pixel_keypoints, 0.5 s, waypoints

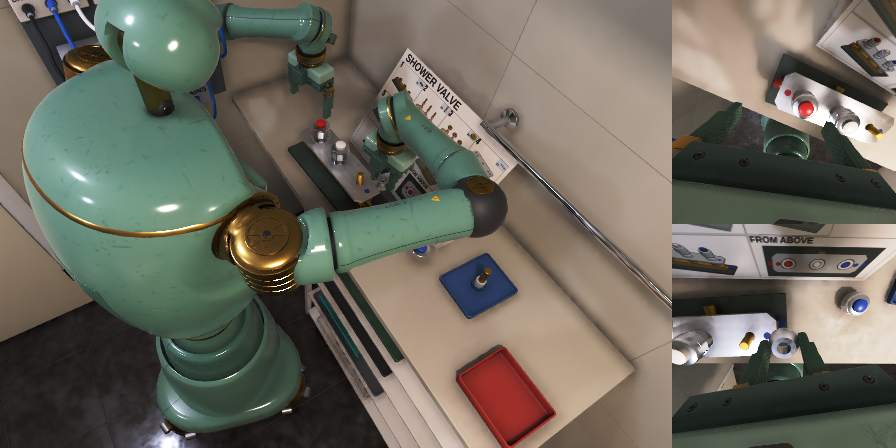R 111 -102 1053, -5 55 83, 70 62 -36, 39. L -64 -311 1130, -5 55 83, 70 62 -36, 110. Base. Camera 1762, 6 -55 -84

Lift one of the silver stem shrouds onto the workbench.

R576424513558463510573482514 L474255500491335500457296500
